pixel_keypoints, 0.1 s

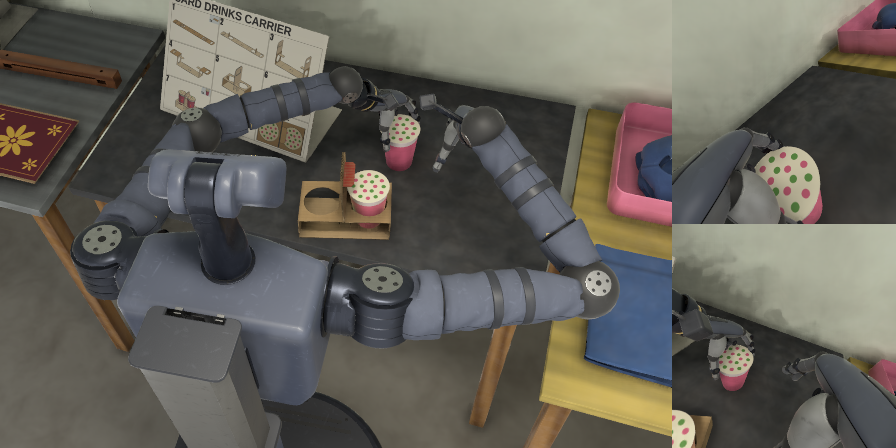R 218 -157 1440, -28 46 84, 37 -76 53, 96, tips 15 -12 123, 24 106 124, 6 106 126, -10 40 66, -21 39 59. L 144 -204 1634, 24 70 67, -66 63 -42, 87, tips 15 3 125, 23 -97 126, 6 -102 125, -10 -40 66, -22 -39 60. Base. Camera 2104, -4 -59 -81

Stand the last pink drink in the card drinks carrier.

R635327500t500500500i500500500m500500500r500500500l500501499 L552298500549383501576344499t500496500i500501500m500505500r500501499l500500500 B500500500
